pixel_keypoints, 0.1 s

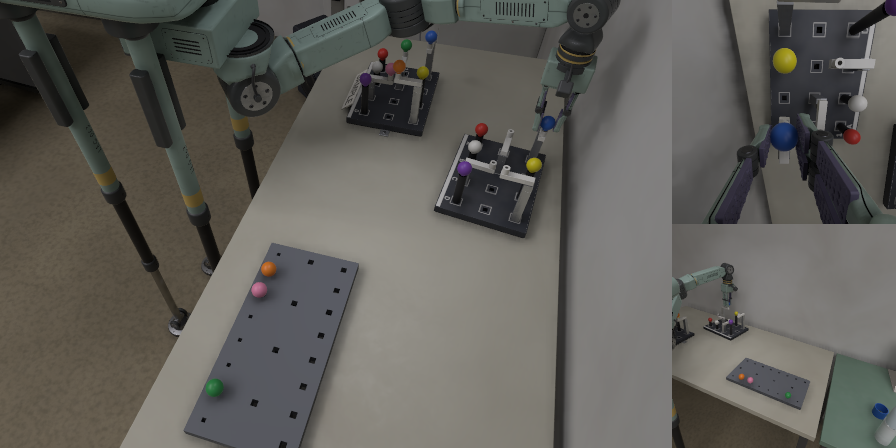R 443 -215 1060, 1 63 78, -92 -30 26, 27. Base. Camera 876, -1 -63 -78

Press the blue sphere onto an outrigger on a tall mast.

R729274505715350508705346501 B500500500
